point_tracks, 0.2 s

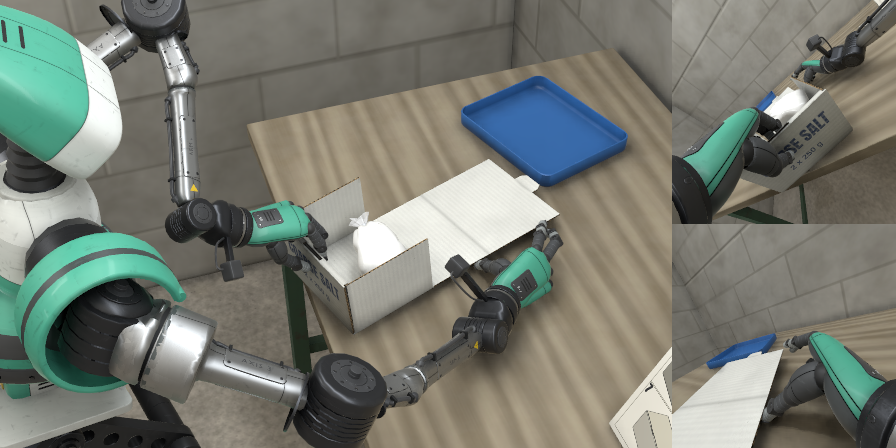R 281 38 1778, -5 -31 95, 87 -48 -11, 96, tips 15 -13 123, 24 106 124, 6 106 125, -10 41 66, -21 39 59. L -39 57 1718, 37 55 74, -85 53 4, 5, tips 16 -36 124, 24 -58 126, 4 -55 125, -11 -45 57, -22 -42 51. Base. Camera 1253, -5 -75 -66
0: (528.1, 273.1, 1.664)
1: (479.6, 264.1, 1.784)
2: (544.5, 229.2, 1.772)
3: (0.015, -0.013, 0.123)
4: (0.024, 0.106, 0.124)
5: (0.006, 0.106, 0.125)
6: (-0.010, 0.041, 0.066)
7: (-0.021, 0.039, 0.059)
10: (277.4, 217.0, 1.629)
11: (302.7, 264.7, 1.719)
12: (316.6, 256.1, 1.718)
13: (0.016, -0.036, 0.124)
14: (0.024, -0.058, 0.126)
15: (0.004, -0.055, 0.125)
16: (-0.011, -0.045, 0.057)
17: (-0.022, -0.042, 0.051)
base: (0.000, 0.000, 0.000)

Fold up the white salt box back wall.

0: (527.7, 271.4, 1.663)
1: (478.0, 258.5, 1.782)
2: (543.8, 225.3, 1.769)
4: (0.024, 0.106, 0.125)
5: (0.006, 0.107, 0.125)
7: (-0.021, 0.039, 0.060)
10: (276.5, 220.4, 1.636)
11: (303.2, 267.6, 1.725)
12: (314.2, 260.7, 1.724)
13: (0.018, -0.064, 0.111)
14: (0.021, -0.044, 0.119)
15: (0.005, -0.043, 0.118)
16: (-0.011, -0.043, 0.057)
17: (-0.022, -0.041, 0.051)
